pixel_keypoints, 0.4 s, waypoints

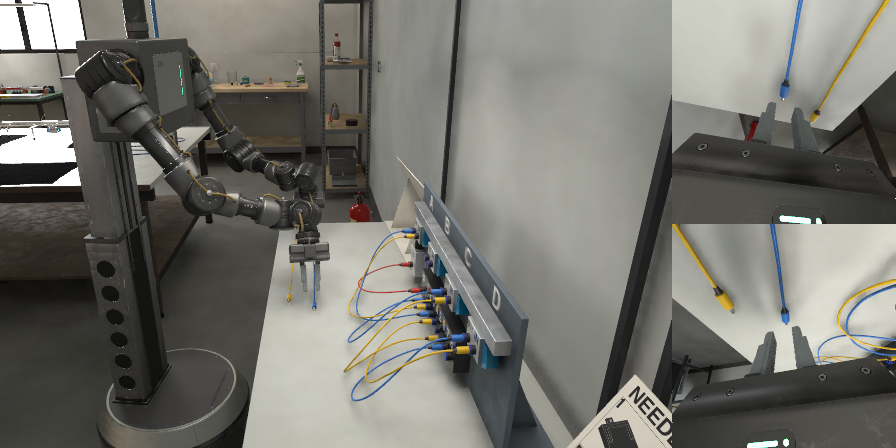R -68 176 1397, 8 98 -16, 99 -6 13, 24. L -94 -19 1899, 4 71 70, -100 3 3, 24. Base. Camera 731, 0 -93 -37

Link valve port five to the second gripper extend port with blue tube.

R477550506470614507485614504 L476472505471507505481507507 B500500500
